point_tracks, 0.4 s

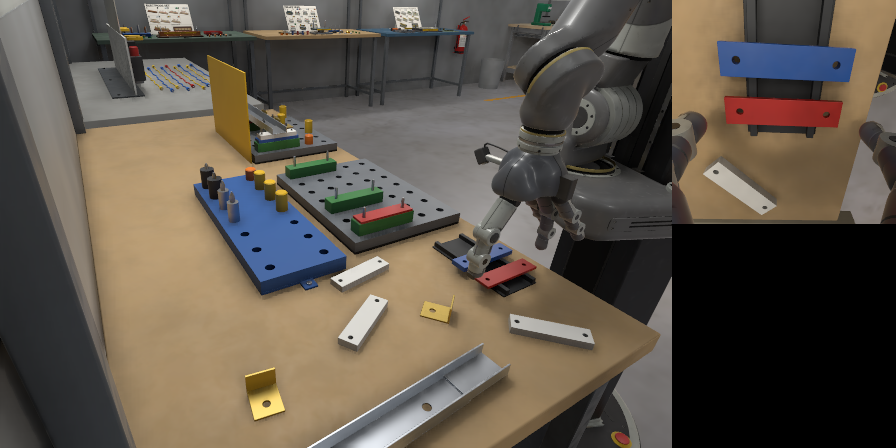R 288 44 685, -1 87 49, 86 -24 44, 135, tips 0 -80 176, 30 124 158, 0 78 178, -30 125 157. Base. Camera 1282, 3 -87 -48
0: (528.2, 182.8, 0.626)
1: (477.3, 263.7, 0.651)
2: (541.7, 237.8, 0.719)
3: (0.000, -0.080, 0.176)
4: (0.030, 0.124, 0.158)
5: (0.000, 0.078, 0.178)
6: (-0.030, 0.125, 0.157)
base: (0.000, 0.000, 0.000)

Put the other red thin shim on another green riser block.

0: (527.3, 185.0, 0.629)
1: (476.8, 265.6, 0.653)
2: (541.0, 239.5, 0.722)
3: (0.000, -0.081, 0.176)
4: (0.030, 0.124, 0.157)
